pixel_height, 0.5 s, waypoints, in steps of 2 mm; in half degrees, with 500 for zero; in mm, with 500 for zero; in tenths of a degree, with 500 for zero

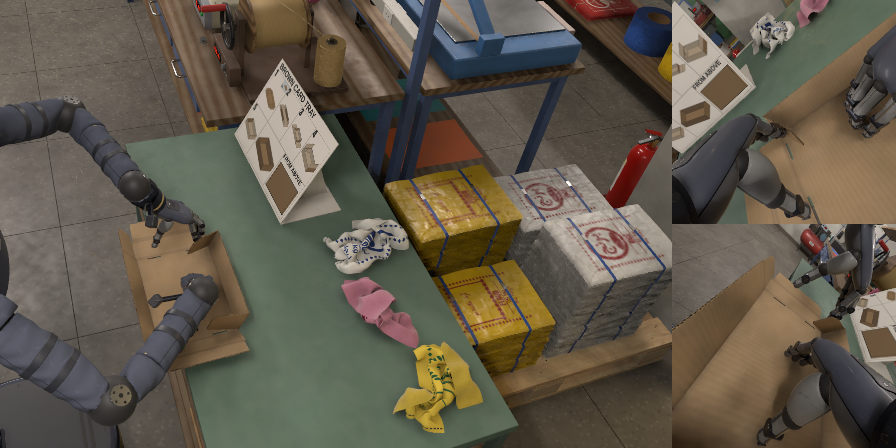R -207 1416 1049, 0 100 4, -29 -4 96, 96, tips 15 -13 123, 21 106 124, 4 108 125, -12 107 122, -28 105 102. L -265 1360 1217, -8 100 -3, -92 -9 -37, 96, tips 15 12 123, 21 -97 127, 4 -106 125, -13 -107 122, -28 -104 102. Base. Camera 2270, 8 72 69, 99 -11 0

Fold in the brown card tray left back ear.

R191310419498500501494t500515504i500500500m500490502r500499500l500500500 L188249450500500501500t500500500i502486496m500500500l500500500 B500500500
